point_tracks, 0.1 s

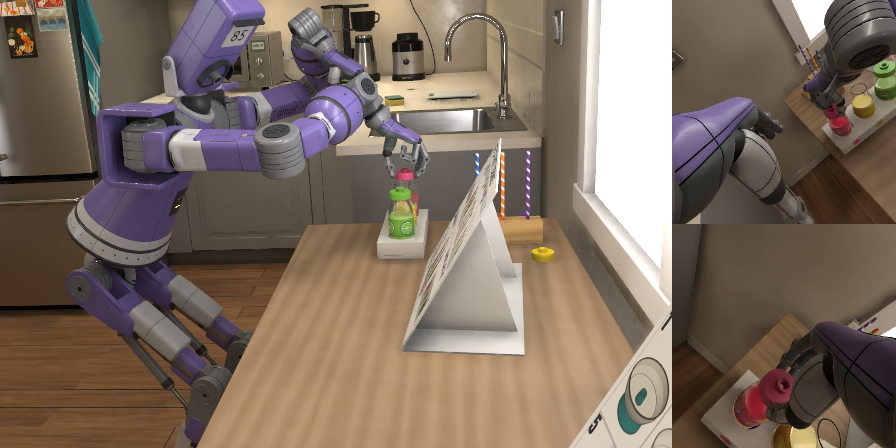R 164 -123 1805, 6 96 28, 100 -7 5, 37, tips 15 20 124, 23 73 125, 6 71 125, -10 43 56. L 33 -301 1907, 6 96 28, -96 -2 29, 96, tips 15 12 123, 21 -106 124, 4 -106 125, -13 -107 122. Base. Camera 548, -6 -96 -28
0: (402.4, 121.0, 1.771)
1: (392.1, 172.1, 1.804)
2: (415.9, 170.4, 1.807)
3: (0.015, 0.020, 0.124)
4: (0.023, 0.073, 0.125)
5: (0.006, 0.071, 0.125)
6: (-0.010, 0.043, 0.056)
10: (345.3, 54.0, 1.873)
11: (326.1, 103.4, 1.923)
12: (370.6, 102.2, 1.890)
13: (0.015, 0.012, 0.123)
14: (0.021, -0.106, 0.124)
15: (0.004, -0.106, 0.125)
16: (-0.013, -0.107, 0.122)
base: (0.000, 0.000, 0.000)

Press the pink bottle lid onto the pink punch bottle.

0: (402.7, 122.2, 1.773)
1: (395.4, 173.0, 1.806)
2: (412.9, 171.8, 1.808)
3: (0.019, 0.057, 0.111)
4: (0.021, 0.052, 0.119)
5: (0.005, 0.054, 0.119)
